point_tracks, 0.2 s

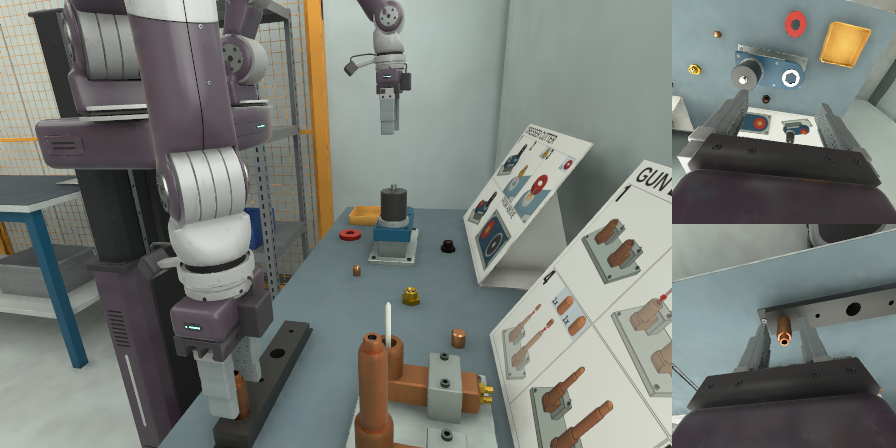R -108 175 402, 4 94 33, 25 -33 91, 42. L 126 -224 862, 6 95 31, 25 -32 91, 94. Base. Camera 350, -5 -95 -32
0: (219.6, 286.5, 0.362)
1: (220.3, 407.4, 0.374)
2: (248.5, 365.7, 0.430)
10: (389.0, 70.4, 0.824)
11: (392.2, 124.3, 0.914)
12: (386.4, 128.3, 0.810)
base: (0.000, 0.000, 0.000)

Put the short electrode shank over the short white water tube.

0: (220.8, 297.9, 0.366)
1: (221.6, 417.4, 0.377)
2: (249.5, 374.9, 0.433)
10: (388.9, 70.4, 0.825)
11: (392.2, 124.3, 0.914)
12: (386.3, 128.3, 0.810)
